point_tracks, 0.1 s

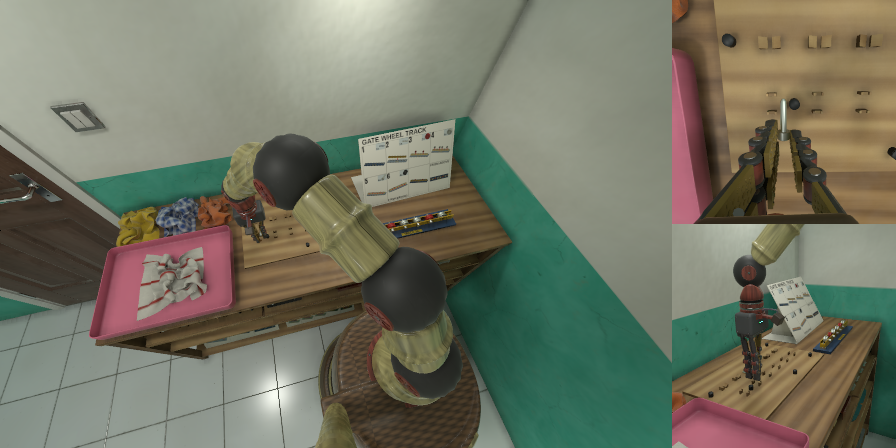R -286 42 963, -1 52 85, 96 -23 15, 12. Base. Camera 931, 1 -52 -85
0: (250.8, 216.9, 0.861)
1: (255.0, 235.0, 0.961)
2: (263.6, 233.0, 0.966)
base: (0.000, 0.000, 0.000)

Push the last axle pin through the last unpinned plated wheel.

0: (263.7, 217.1, 0.857)
1: (267.4, 235.2, 0.957)
2: (274.4, 233.6, 0.961)
